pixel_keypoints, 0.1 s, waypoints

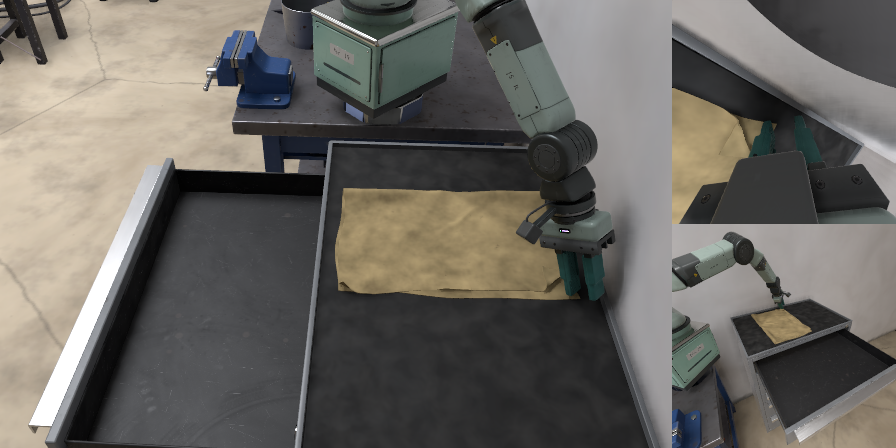R 382 98 942, 27 91 32, 61 9 -79, 28. Camera 850, 0 -73 -68

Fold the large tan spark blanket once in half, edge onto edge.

R736483493732585495762594495
